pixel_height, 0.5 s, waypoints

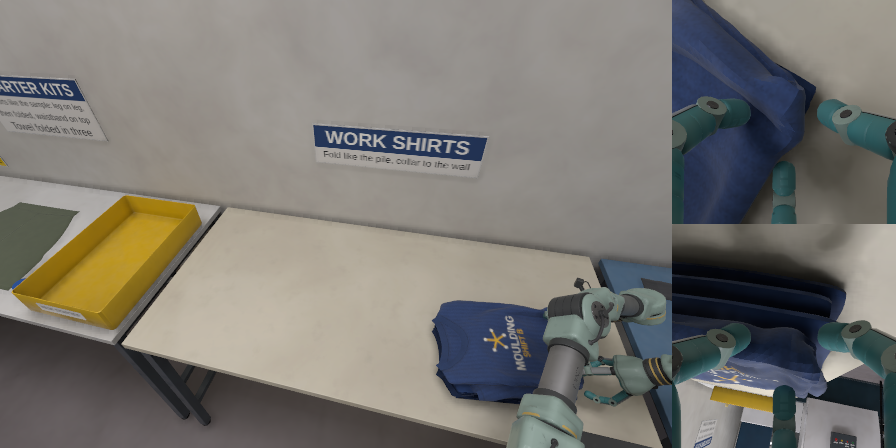R 622 953 415, -58 77 24, -54 -15 -83, 53, tips 0 -34 147, 30 17 147, -30 18 146. L 640 953 603, -42 82 40, 60 -8 79, 53, tips 0 34 146, 30 -17 146, -30 -17 147. Base. Camera 1045, -3 66 75, 100 4 0

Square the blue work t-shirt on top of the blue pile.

R592376111498500493568t500462500i533519500m467519500 L563314111497501494568t500538500i533481500m467481500 B500500500
